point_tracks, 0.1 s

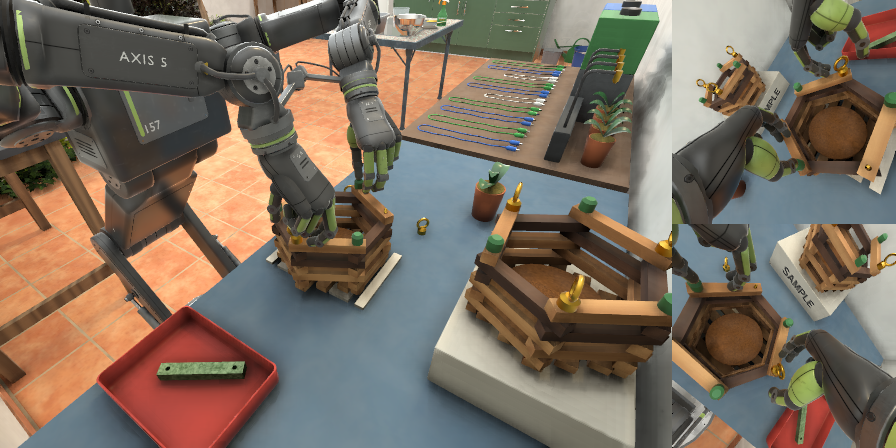R -62 3 537, -31 67 67, 89 46 -6, 50, tips 15 15 124, 23 79 125, 7 79 125, -10 40 66, -21 39 60. L 52 -82 641, 1 78 62, -37 -57 73, 34, tips 15 -22 125, 24 -71 125, 7 -71 125, -10 -40 66, -21 -39 60. Base. Camera 482, -3 -78 -62
0: (315.7, 162.8, 0.456)
1: (274.4, 214.4, 0.539)
2: (314.6, 235.5, 0.535)
3: (0.015, 0.015, 0.124)
4: (0.023, 0.079, 0.125)
5: (0.007, 0.079, 0.125)
6: (-0.010, 0.040, 0.066)
7: (-0.021, 0.039, 0.060)
10: (366.5, 113.9, 0.567)
11: (357.7, 171.3, 0.661)
12: (370.3, 185.6, 0.621)
13: (0.015, -0.022, 0.125)
14: (0.024, -0.071, 0.125)
15: (0.007, -0.071, 0.125)
16: (-0.010, -0.040, 0.066)
17: (-0.021, -0.039, 0.060)
base: (0.000, 0.000, 0.000)

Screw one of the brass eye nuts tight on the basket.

0: (317.4, 156.0, 0.470)
1: (271.7, 220.6, 0.527)
2: (316.2, 229.1, 0.546)
3: (0.015, 0.014, 0.124)
4: (0.024, 0.078, 0.126)
10: (366.2, 117.6, 0.572)
11: (357.5, 174.2, 0.665)
12: (369.9, 188.3, 0.626)
13: (0.017, -0.023, 0.124)
15: (0.007, -0.072, 0.125)
16: (-0.010, -0.040, 0.065)
